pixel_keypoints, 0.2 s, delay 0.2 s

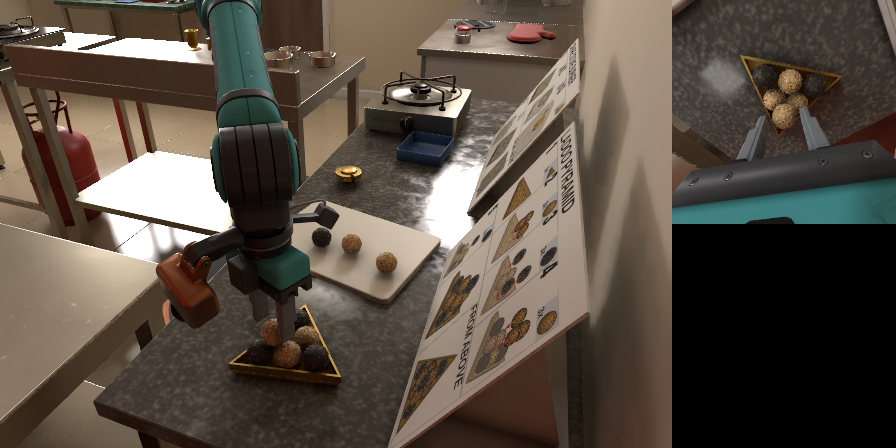R -82 126 664, 2 85 53, 70 37 -61, 44. Camera 528, -2 -85 -53

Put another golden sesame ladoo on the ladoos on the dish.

R426506482
